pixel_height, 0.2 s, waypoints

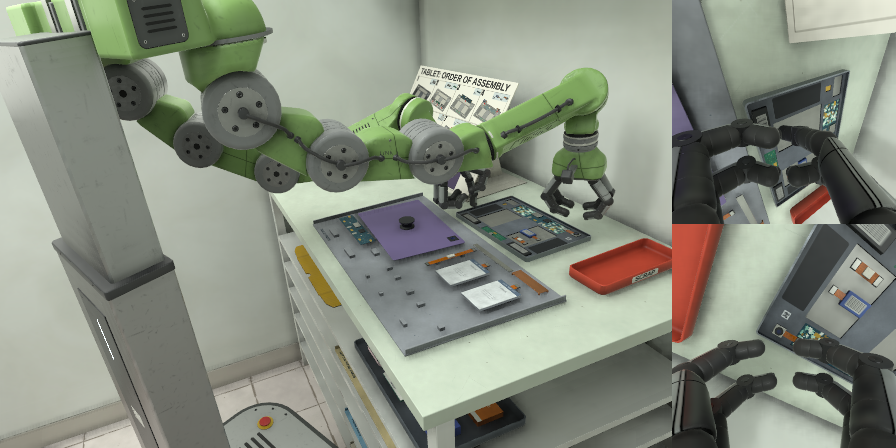R 436 493 909, 7 100 6, -81 2 59, 24, tips 19 -24 131, 18 16 131, -18 16 131, -18 -15 131. L 252 497 1027, 51 86 -1, 85 -50 19, 0, tips 0 0 147, 18 -11 108, -18 -11 108, -18 11 109. Base. Camera 540, -6 45 89, 99 12 0

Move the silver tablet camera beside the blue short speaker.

R579214044499518501492t500507500i500498500m500498500r500501500 L471201043t500500500i500500500m500500500r500500500 B500500500
